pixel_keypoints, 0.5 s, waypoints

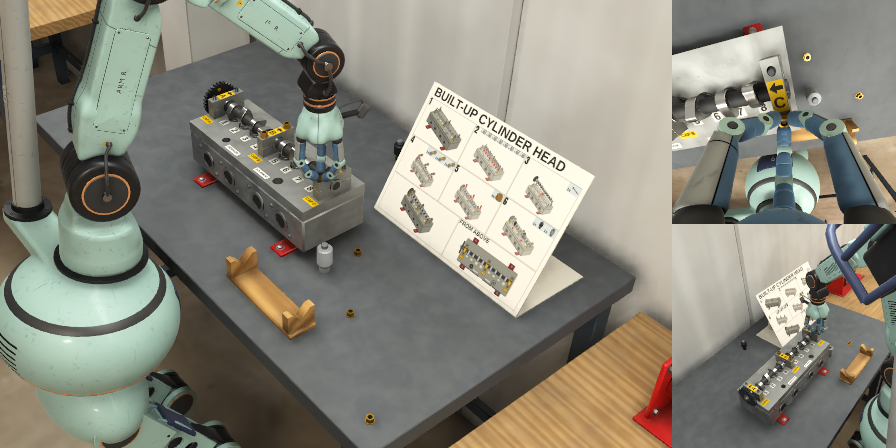R -30 -100 1697, 0 78 62, -6 62 -78, 8, tips 0 -12 146, 10 7 147, -10 6 146. Base. Camera 1988, 1 -78 -62

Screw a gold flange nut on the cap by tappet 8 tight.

R483342500489414501479428500t500497500i502502500m497502500 B500500500
